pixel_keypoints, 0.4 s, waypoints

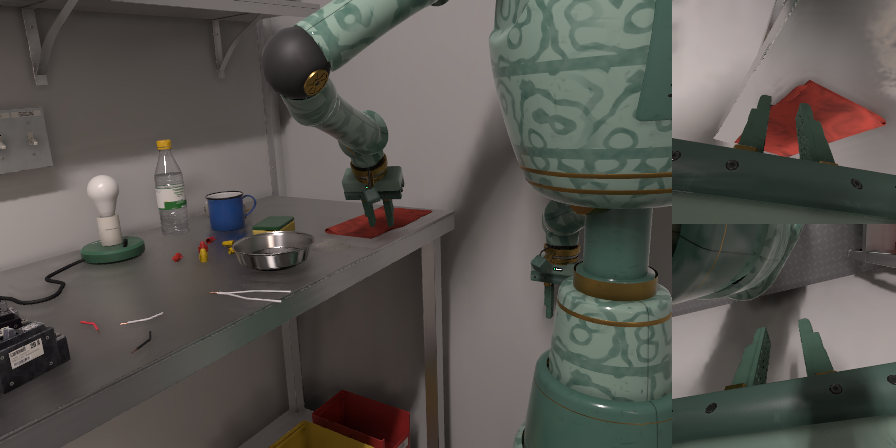R 474 190 1175, 7 97 24, -80 -9 59, 30. L 93 -9 1139, 21 73 65, -95 0 31, 27. Camera 1212, -7 -97 -24

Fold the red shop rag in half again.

R723552500 L538402504532480492554476503
